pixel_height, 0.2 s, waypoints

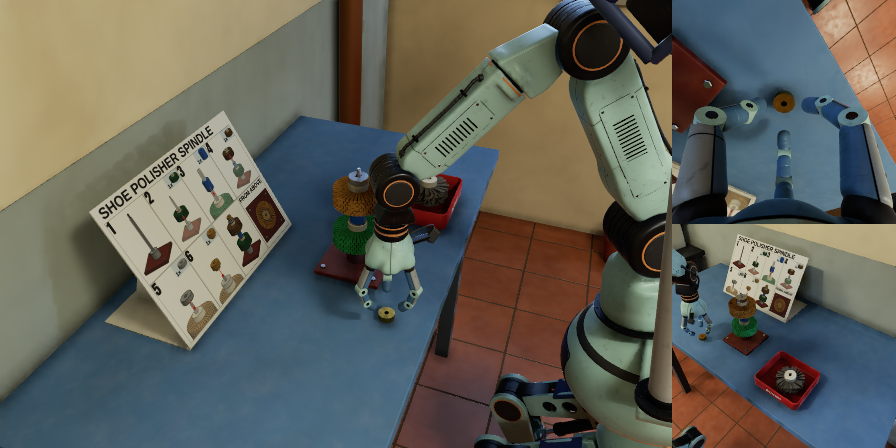R 93 759 838, 1 100 0, -5 0 -100, 47, tips 0 -31 146, 27 16 147, -27 16 147. Camera 815, 0 58 82, 100 0 0

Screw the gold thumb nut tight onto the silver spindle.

R386298053500498500501t500500500i500500500m500500500
